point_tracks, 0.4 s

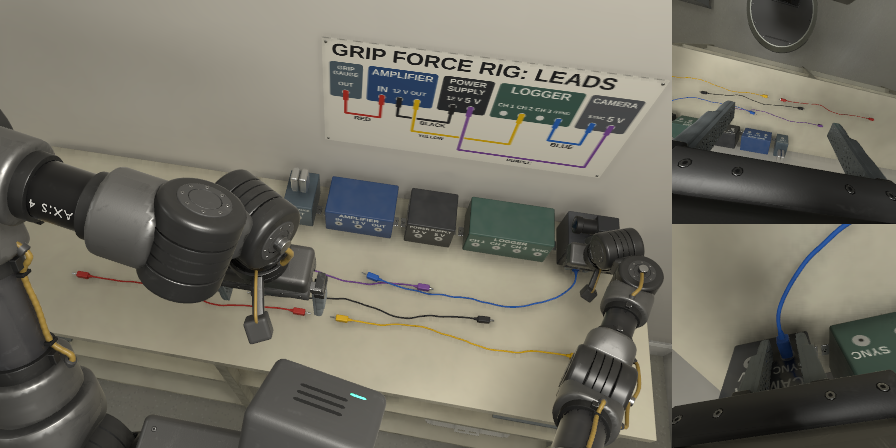R 544 95 1294, 5 23 97, -98 -15 9, 29. L -81 94 732, 1 47 88, -98 -15 9, 110. Base. Camera 1235, -1 -47 -88
0: (597.6, 255.8, 1.178)
1: (587.7, 266.9, 1.292)
2: (565.5, 263.4, 1.296)
10: (260.0, 256.7, 0.626)
11: (222.1, 288.2, 0.738)
12: (321.6, 305.0, 0.726)
base: (0.000, 0.000, 0.000)

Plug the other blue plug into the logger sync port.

0: (599.7, 253.6, 1.166)
1: (589.6, 265.1, 1.280)
2: (567.2, 261.6, 1.285)
10: (260.2, 256.0, 0.627)
11: (222.3, 287.6, 0.739)
12: (321.7, 304.4, 0.727)
base: (0.000, 0.000, 0.001)
